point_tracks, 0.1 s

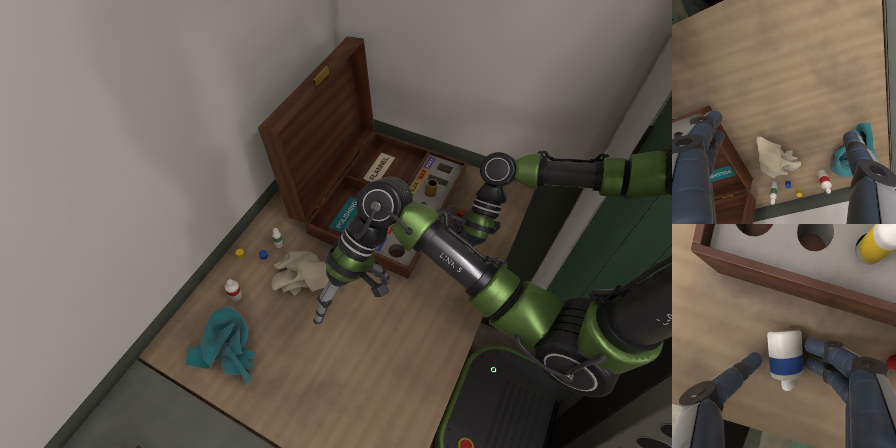R 293 66 1140, -23 57 79, 13 -79 60, 47, tips 0 -33 146, 12 31 146, -12 32 147. L 29 136 885, 4 61 79, -81 48 -34, 126, tips 0 75 145, 12 -74 147, -12 -74 147. Base. Camera 983, -3 -61 -79
0: (477.9, 221.9, 1.045)
1: (455.2, 261.3, 1.120)
2: (454.6, 238.9, 1.160)
3: (0.000, -0.033, 0.146)
4: (0.012, 0.031, 0.146)
5: (-0.012, 0.032, 0.147)
10: (349.2, 259.7, 0.791)
11: (318.4, 315.7, 0.861)
12: (379.9, 274.5, 0.910)
13: (0.000, 0.075, 0.145)
14: (0.012, -0.074, 0.147)
15: (-0.012, -0.074, 0.147)
base: (0.000, 0.000, 0.000)

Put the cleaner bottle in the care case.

0: (486.0, 223.8, 1.047)
1: (456.0, 261.1, 1.118)
2: (455.2, 238.7, 1.159)
3: (0.000, -0.032, 0.146)
10: (349.1, 259.6, 0.791)
11: (318.3, 315.6, 0.861)
12: (379.8, 274.5, 0.910)
